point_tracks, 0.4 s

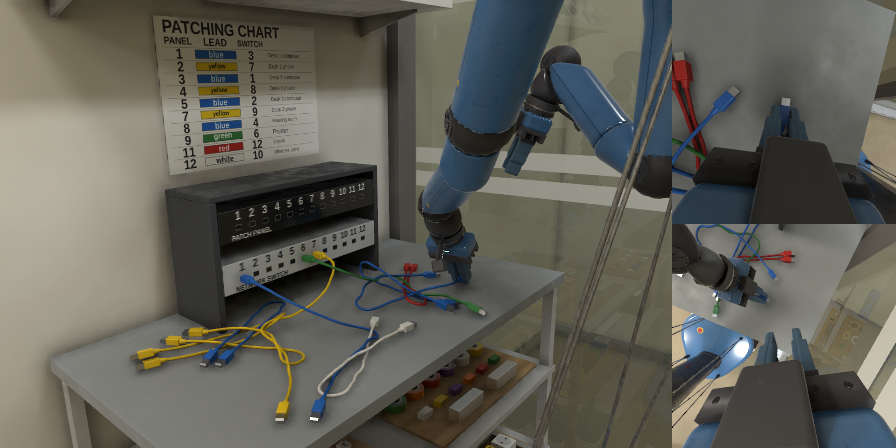R 379 -124 1169, -30 86 42, 13 -40 91, 24. L 280 115 1211, 36 71 61, 80 11 -59, 14. Base. Camera 437, -4 -97 -24
0: (536.0, 112.9, 1.118)
1: (512.4, 168.6, 1.149)
2: (509.1, 162.3, 1.188)
10: (448.3, 237.4, 1.138)
11: (467.7, 275.8, 1.201)
12: (453.6, 273.3, 1.221)
base: (0.000, 0.000, 0.000)

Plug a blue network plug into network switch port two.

0: (536.1, 112.8, 1.117)
1: (512.5, 168.5, 1.148)
2: (509.2, 162.2, 1.188)
10: (437.4, 220.2, 1.104)
11: (452.0, 259.3, 1.177)
12: (443.2, 258.2, 1.187)
